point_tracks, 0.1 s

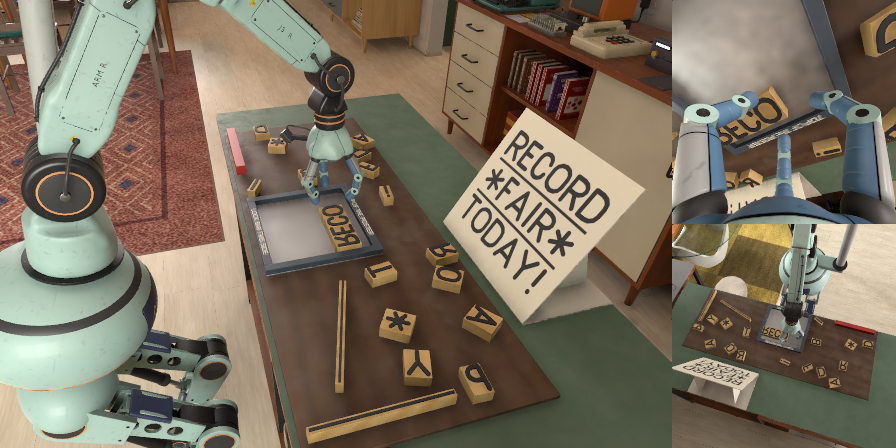R -13 -70 1047, 0 82 57, 71 -40 58, 66, tips 0 -41 147, 35 20 146, -36 21 147. Base. Camera 1435, 0 -80 -60
0: (328.5, 137.5, 0.978)
1: (314.1, 197.5, 1.022)
2: (343.2, 182.6, 1.072)
3: (0.000, -0.041, 0.147)
4: (0.035, 0.020, 0.146)
5: (-0.036, 0.021, 0.147)
base: (0.000, 0.000, 0.000)

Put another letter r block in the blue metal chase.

0: (327.6, 121.2, 1.003)
1: (312.5, 180.9, 1.045)
2: (342.7, 166.3, 1.098)
3: (0.000, -0.044, 0.146)
4: (0.038, 0.022, 0.146)
5: (-0.038, 0.022, 0.147)
